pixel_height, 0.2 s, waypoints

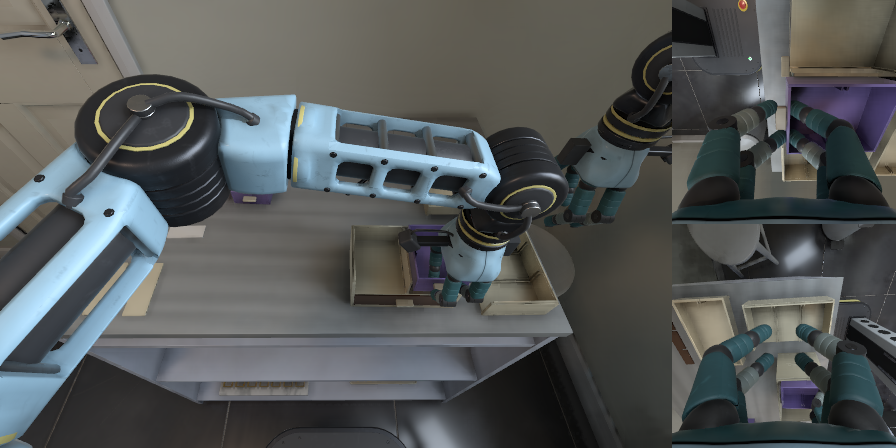R 335 369 308, -1 100 0, -4 -1 -100, 24, tips 19 -20 131, 19 20 131, -19 20 131, -19 -20 131. L 165 431 215, -1 100 0, 2 0 100, 9, tips 19 10 130, 19 -14 131, -19 -3 129, -19 10 130. Base. Head 0 53. Camera 536, 0 80 60, 100 0 0

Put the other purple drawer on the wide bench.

R559208167t500499500i500501499m500500500r500500500 L448281111500500500491t500487494i500524488m500517489r500480490 B500500500
